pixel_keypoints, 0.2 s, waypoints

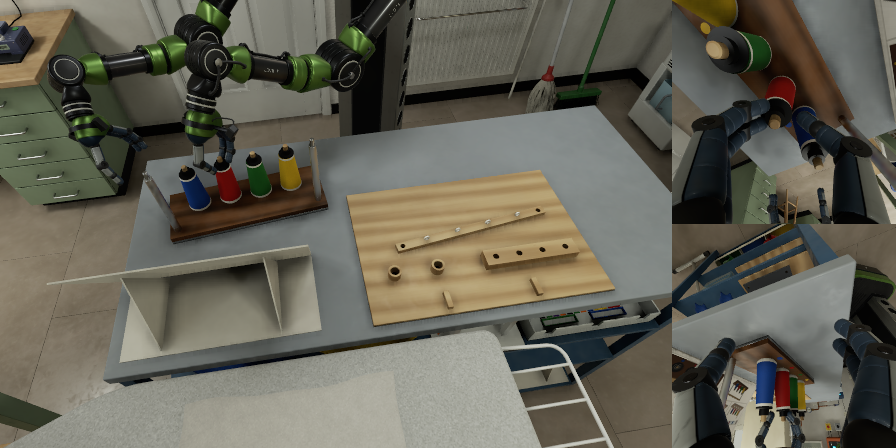R -543 -163 1046, 45 58 68, 13 -79 60, 110, tips 0 -65 146, 12 62 147, -12 63 147. L -280 -146 950, 5 60 80, -46 72 -52, 30, tips 0 23 145, 12 -24 146, -12 -26 146. Base. Camera 813, -4 -60 -80

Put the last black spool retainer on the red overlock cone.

R254355500281435498305379502t500500500i500500500m500500500 L366344497375416496390393500t500503500i500495501m500494501 B500500500
